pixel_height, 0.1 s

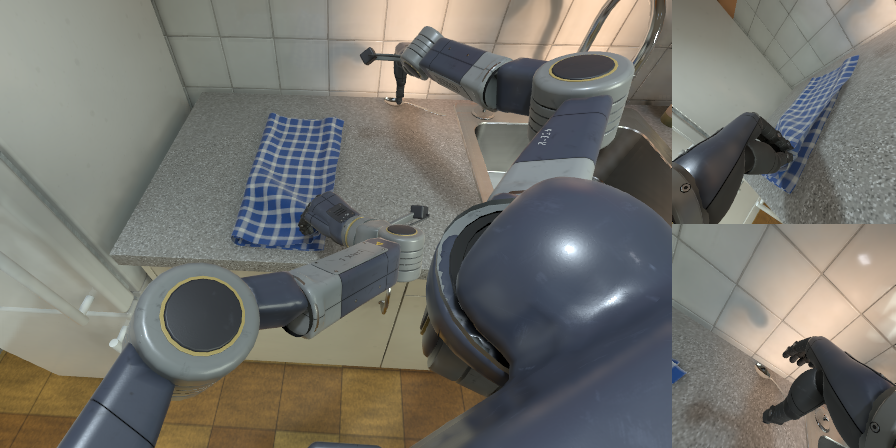R 156 434 811, 2 93 37, 5 -37 93, 86, tips 14 -4 125, 21 97 126, 4 97 125, -12 98 122, -28 98 106. L -29 534 438, -33 88 35, 56 48 -68, 0, tips 16 -45 124, 23 -53 127, 5 -50 125, -13 -47 122, -28 -49 109. Camera 574, 0 77 63, 100 0 0

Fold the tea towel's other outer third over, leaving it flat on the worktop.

R398081141500500500499t500500500i500500500m500500500r500500500 L322226034506488501501t503467481i496522490m500508495r500500500l500500500
